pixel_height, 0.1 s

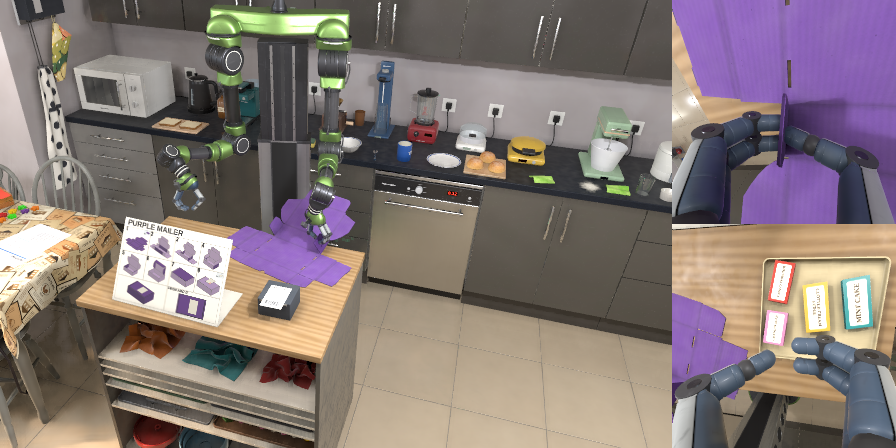R -557 1098 1869, 7 94 -32, -98 13 16, 16, tips 0 -17 130, 12 16 131, -12 16 131. L -19 1199 1811, 22 96 -17, -73 28 63, 0, tips 0 7 128, 12 -8 130, -12 -7 130. Base. Camera 1249, 2 52 85, 100 -4 0

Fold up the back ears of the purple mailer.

R189210151500500500501t500500500i500500500m500500500 L321243049495521494500t500488492i500511494m500509494 B500500500
